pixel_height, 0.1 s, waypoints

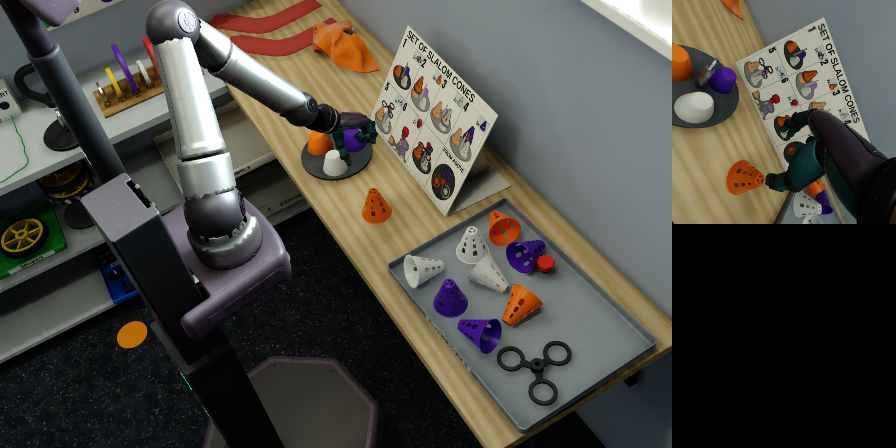R -141 1261 1293, 22 96 -17, 62 0 78, 70, tips 15 5 124, 24 89 125, 6 89 125, -10 40 66, -22 39 60. Base. Camera 1434, -12 76 64, 99 16 0

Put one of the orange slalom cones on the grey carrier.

R362161150504496505499t500500500i500500500m500500500r500500500l500500500 B500500500
